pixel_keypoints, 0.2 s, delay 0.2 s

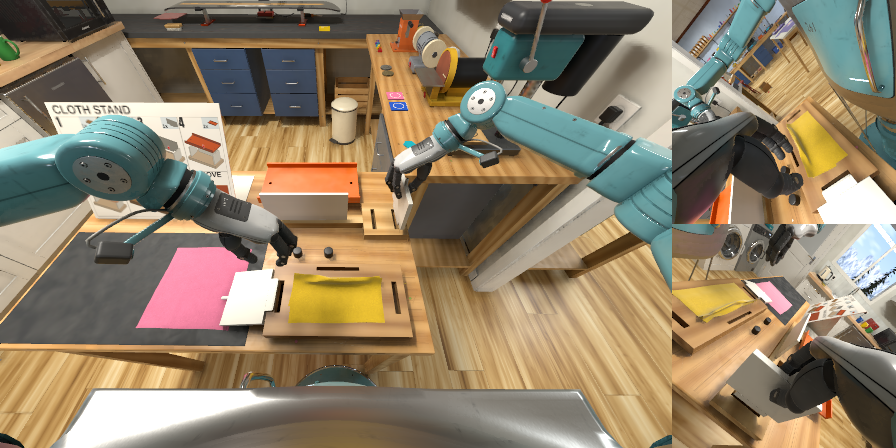R 163 -79 547, 0 60 80, -100 1 0, 5, tips 15 35 124, 23 55 126, 6 56 125. L -119 56 382, 0 60 80, -100 4 -3, 32, tips 15 -23 124, 24 -70 125, 6 -70 125. Base. Head 0 53. Camera 520, 0 -60 -80

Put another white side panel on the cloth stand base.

R586392355573463379565463379t502515496i499493498m500495498 L419451588426526558451515576t500495500i500501500m500502500 B500500500
